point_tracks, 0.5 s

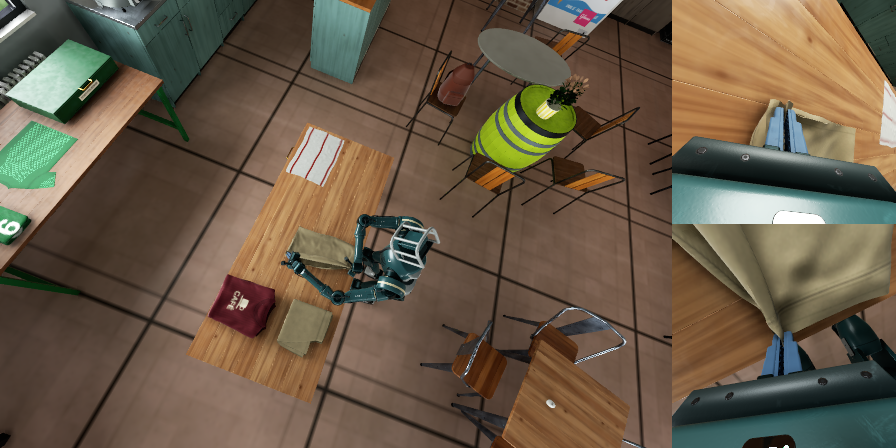R 116 315 1955, -8 19 98, 54 -82 21, 3. L -326 208 1927, -47 -33 82, 39 -91 -14, 4. Base. Camera 2724, 15 -34 -93
0: (354.2, 267.4, 1.838)
1: (350.7, 269.4, 1.953)
2: (352.5, 266.7, 1.958)
10: (293.7, 261.0, 1.829)
11: (288.3, 251.7, 1.926)
12: (287.0, 254.8, 1.929)
base: (0.000, 0.000, 0.000)

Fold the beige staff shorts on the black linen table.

0: (353.9, 267.9, 1.841)
1: (350.5, 269.8, 1.956)
2: (352.2, 267.1, 1.960)
10: (293.4, 261.8, 1.830)
11: (288.2, 252.1, 1.926)
12: (286.8, 255.4, 1.930)
